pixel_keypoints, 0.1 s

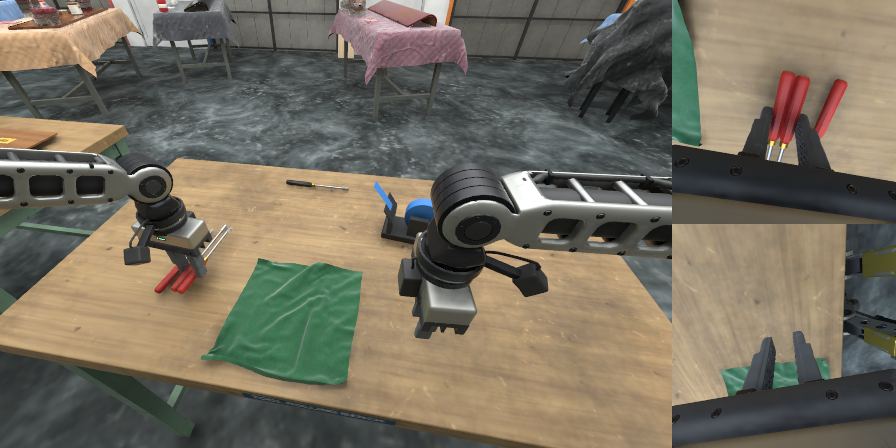R 121 136 402, 0 73 68, -9 68 -73, 22. L -281 87 556, 0 74 67, -97 -17 19, 27. Base. Camera 1323, 0 -73 -68

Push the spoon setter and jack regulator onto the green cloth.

R606562501582622500586663500 L332494485353561484361565491 B500500500
